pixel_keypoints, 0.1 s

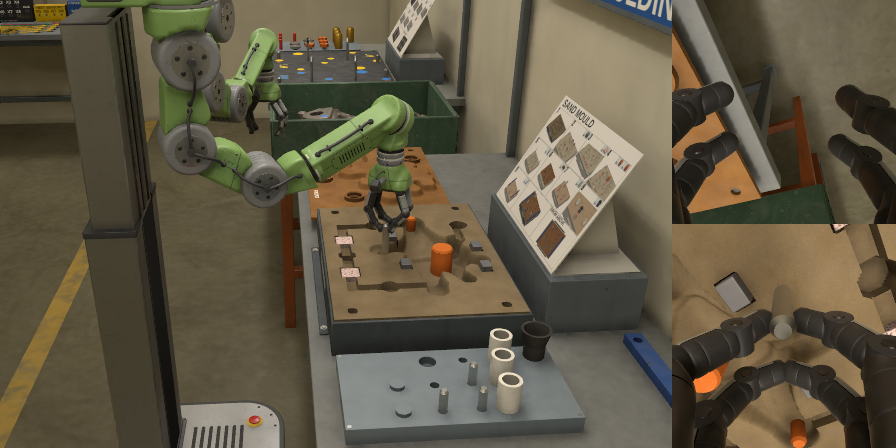R 119 0 1652, 1 90 43, -91 -17 38, 9, tips 18 -12 145, 18 12 145, -18 5 142, -18 -4 142. L -210 -286 2198, 0 90 43, -97 -11 22, 63, tips 18 39 147, 18 -39 147, -18 -39 147, -18 39 146. Base. Camera 891, 0 -90 -43

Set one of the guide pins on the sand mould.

R543410529544484528538481528t500531479i500455466m500463471r500536472 L428299500417355500443359500t500499500i500500500m500500500r500500500 B500500500
